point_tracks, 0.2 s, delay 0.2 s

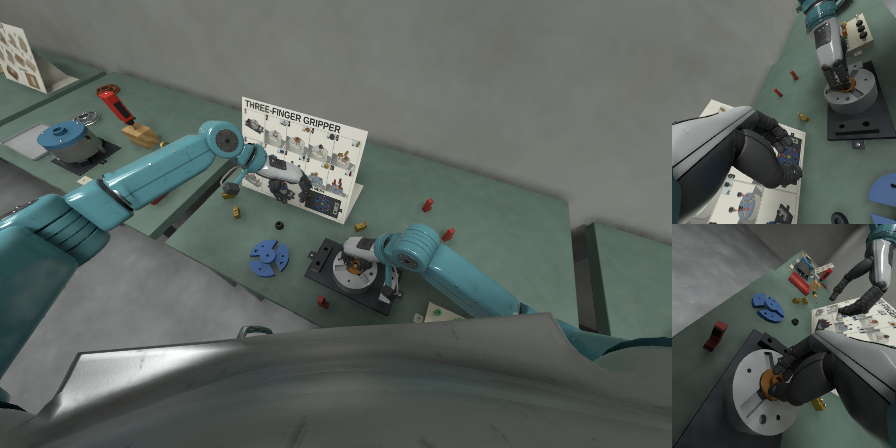R 53 108 600, 1 54 84, -81 -49 32, 14, tips 16 32 125, 24 60 126, 6 62 125. L -117 -70 605, 0 53 85, -97 21 -12, 30, tips 15 -24 124, 24 -69 125, 6 -70 125. Base. Camera 651, 0 -53 -85
0: (358.4, 242.1, 0.499)
1: (360.0, 266.7, 0.594)
2: (349.5, 259.8, 0.605)
3: (0.016, 0.032, 0.125)
4: (0.024, 0.060, 0.126)
5: (0.006, 0.062, 0.125)
10: (282.7, 163.5, 0.503)
11: (282.4, 198.8, 0.602)
12: (301.0, 195.2, 0.608)
13: (0.015, -0.024, 0.124)
14: (0.024, -0.069, 0.125)
15: (0.006, -0.070, 0.125)
base: (0.000, 0.000, 0.000)

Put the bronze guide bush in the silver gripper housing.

0: (358.2, 243.8, 0.506)
1: (357.8, 266.5, 0.604)
2: (351.4, 262.3, 0.611)
3: (0.016, 0.041, 0.123)
4: (0.023, 0.055, 0.124)
5: (0.006, 0.058, 0.124)
10: (274.3, 172.4, 0.528)
11: (273.5, 206.5, 0.624)
12: (294.2, 199.8, 0.636)
13: (0.015, -0.019, 0.124)
14: (0.024, -0.074, 0.125)
15: (0.006, -0.075, 0.125)
